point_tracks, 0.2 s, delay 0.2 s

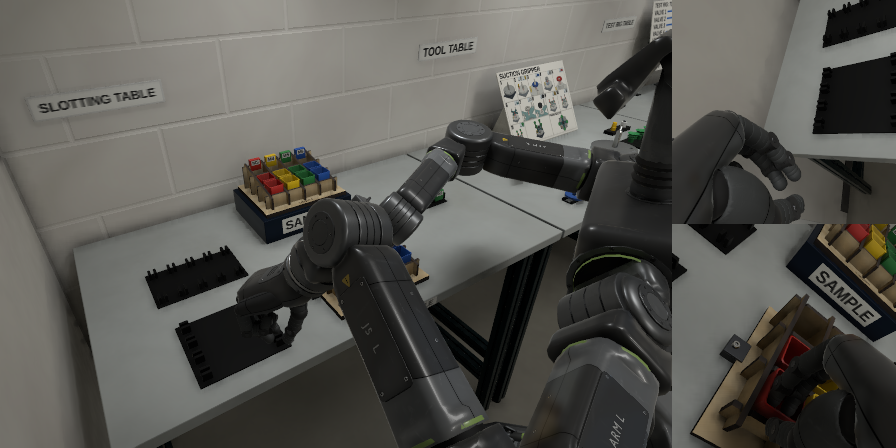R 35 115 889, 1 85 53, -54 -44 72, 7, tips 14 36 124, 24 57 125, 6 57 125, -10 43 56, -22 42 51. L -78 149 580, 1 85 53, 93 18 -31, 10, tips 15 -34 125, 24 -59 125, 6 -59 126, -10 -40 66, -21 -39 60. Base. Camera 634, -1 -85 -53
0: (352.1, 229.6, 0.826)
1: (355.2, 280.9, 0.880)
2: (348.0, 274.2, 0.899)
3: (0.014, 0.036, 0.124)
4: (0.024, 0.057, 0.125)
5: (0.006, 0.057, 0.125)
6: (-0.010, 0.043, 0.056)
7: (-0.022, 0.042, 0.051)
10: (270.2, 261.4, 0.516)
11: (288.1, 334.2, 0.575)
12: (268.9, 328.6, 0.584)
13: (0.015, -0.034, 0.125)
14: (0.024, -0.059, 0.125)
15: (0.006, -0.059, 0.126)
16: (-0.010, -0.040, 0.066)
17: (-0.021, -0.039, 0.060)
base: (0.000, 0.000, 0.000)

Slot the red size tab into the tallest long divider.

0: (352.2, 226.7, 0.822)
1: (355.7, 278.8, 0.875)
2: (347.6, 271.3, 0.896)
3: (0.015, 0.034, 0.124)
4: (0.024, 0.058, 0.125)
5: (0.006, 0.060, 0.125)
6: (-0.010, 0.041, 0.062)
7: (-0.021, 0.039, 0.057)
10: (270.3, 261.5, 0.516)
11: (288.0, 334.3, 0.575)
12: (269.0, 328.7, 0.584)
13: (0.015, -0.035, 0.124)
15: (0.006, -0.059, 0.125)
16: (-0.010, -0.040, 0.065)
17: (-0.022, -0.039, 0.059)
